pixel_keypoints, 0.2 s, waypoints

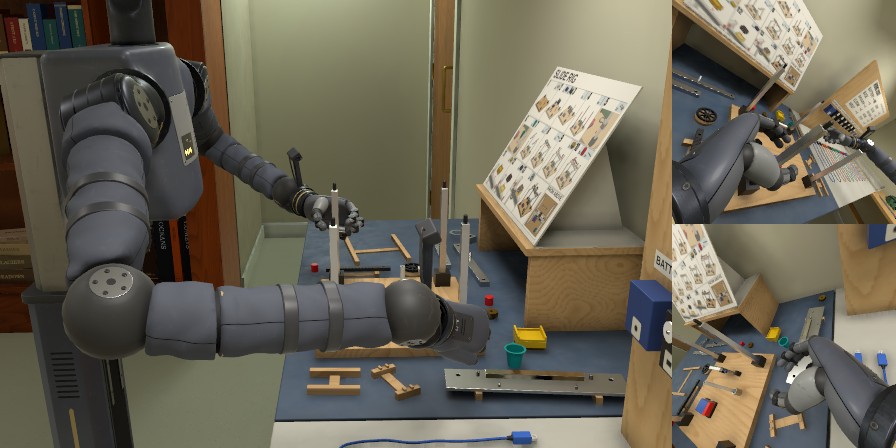R 152 140 929, -16 19 97, 97 19 13, 36, tips 15 22 124, 24 72 125, 6 73 125, -10 40 66, -21 39 60. L 0 3 1289, 1 45 -89, -100 1 -1, 35, tips 15 -22 124, 24 -72 125, 6 -72 125, -10 -40 66, -21 -39 59. Base. Camera 1362, -2 -95 -30

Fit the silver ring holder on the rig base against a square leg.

R636639500588640500622650500t500500500i500500500m500499500r500501499l500500500 L499457515485494517515494517t500500500i500500500m500500499r500500500l500500500 B500500500
